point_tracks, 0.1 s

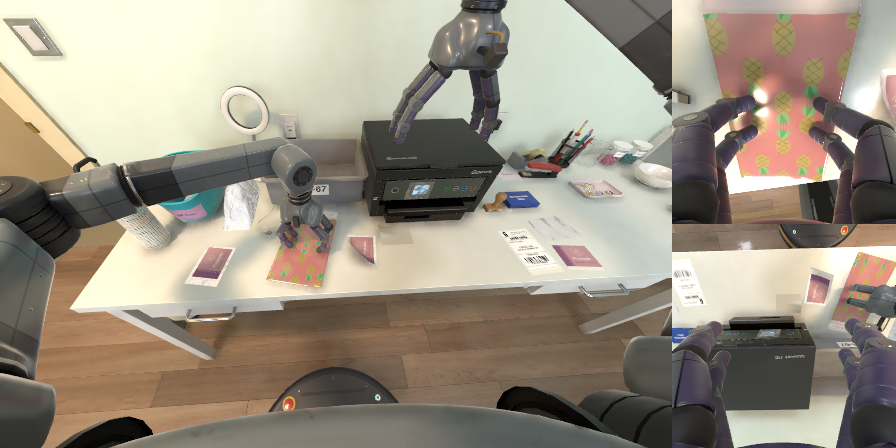R 212 -196 461, 0 66 75, -100 5 -4, 151, tips 22 -87 176, 22 87 176, -22 87 176, -22 -87 176. L -91 52 692, 0 66 75, 98 14 -12, 72, tips 22 45 176, 22 -46 175, -22 -46 175, -22 45 175. Camera 573, 0 -66 -75
0: (463.1, 57.0, 0.371)
1: (478.5, 126.7, 0.465)
2: (397.0, 129.1, 0.458)
3: (0.022, -0.087, 0.176)
4: (0.022, 0.087, 0.176)
5: (-0.022, 0.087, 0.176)
6: (-0.022, -0.087, 0.176)
10: (301.3, 212.9, 0.602)
11: (320.1, 242.1, 0.687)
12: (291.4, 237.6, 0.698)
13: (0.022, 0.045, 0.176)
14: (0.022, -0.046, 0.175)
15: (-0.022, -0.046, 0.175)
16: (-0.022, 0.045, 0.175)

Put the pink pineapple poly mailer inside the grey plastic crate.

0: (462.3, 57.5, 0.374)
1: (477.9, 126.9, 0.467)
2: (396.8, 129.3, 0.460)
10: (301.4, 215.4, 0.609)
11: (320.0, 244.1, 0.693)
12: (291.4, 239.6, 0.704)
13: (0.022, 0.046, 0.176)
14: (0.022, -0.046, 0.176)
15: (-0.022, -0.046, 0.176)
16: (-0.022, 0.046, 0.176)
